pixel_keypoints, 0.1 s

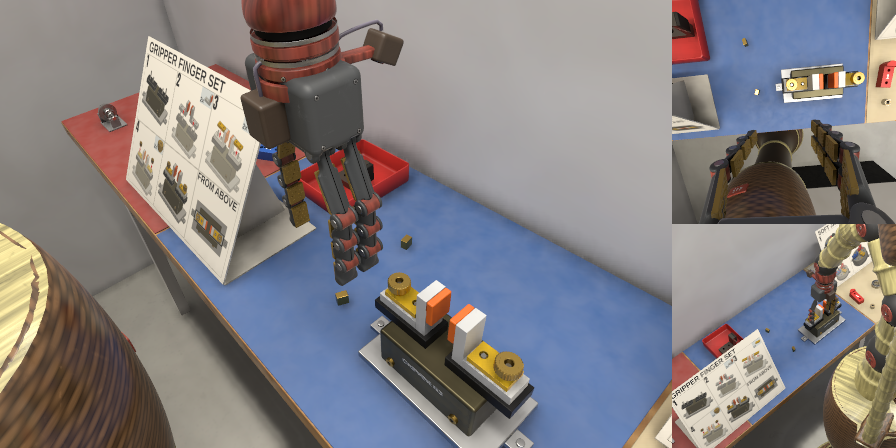R -11 10 466, 10 74 66, 60 49 -64, 86. Camera 554, -9 -75 -66

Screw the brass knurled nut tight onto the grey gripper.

R465358497452476501516562493
